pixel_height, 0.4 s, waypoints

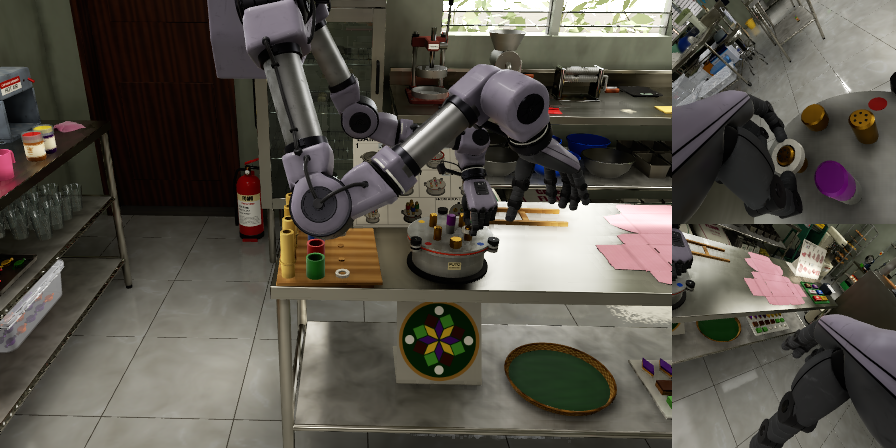R 337 392 905, 0 100 0, 84 0 55, 96, tips 15 -12 123, 26 105 124, 5 106 125, -16 106 122, -40 102 103. L 362 682 1403, 0 100 0, -15 0 99, 20, tips 15 -22 108, 23 -70 110, 5 -44 67, -12 -41 60, -27 -39 54. Base. Camera 806, 0 43 90, 100 0 0

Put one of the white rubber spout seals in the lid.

Rt500500500i500500500r500500500 L470234115500500500485t501497499i500503499m500500500r500500500l500500500 B500500500
